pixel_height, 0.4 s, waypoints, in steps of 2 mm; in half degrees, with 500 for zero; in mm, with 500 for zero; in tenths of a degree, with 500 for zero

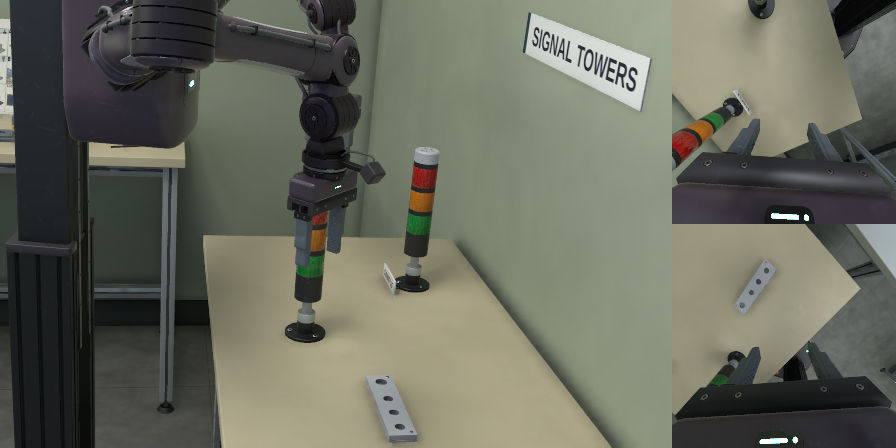R 15 507 1270, 0 100 0, -57 0 -82, 68. L 23 499 1800, -1 100 -1, -92 0 39, 68. Base. Camera 1538, 3 34 94, 100 -8 0

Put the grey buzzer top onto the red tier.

R318250516 L328151515501495500500
